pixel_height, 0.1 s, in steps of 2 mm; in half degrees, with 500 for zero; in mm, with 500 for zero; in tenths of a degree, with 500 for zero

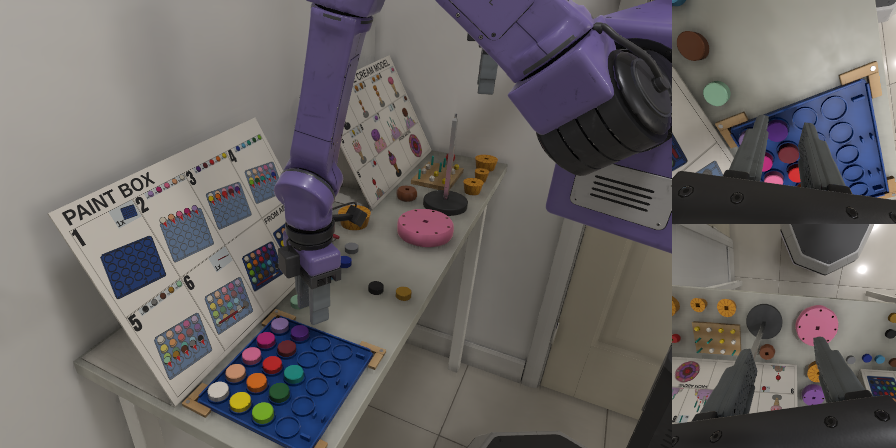R 290 246 970, 0 100 0, -23 0 -97, 60. L -38 496 600, 0 100 0, 48 0 -87, 34. Base. Camera 1335, 0 50 87, 100 0 0

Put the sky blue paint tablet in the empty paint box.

R485082544500500500500 L320284420501482500500 B500500500
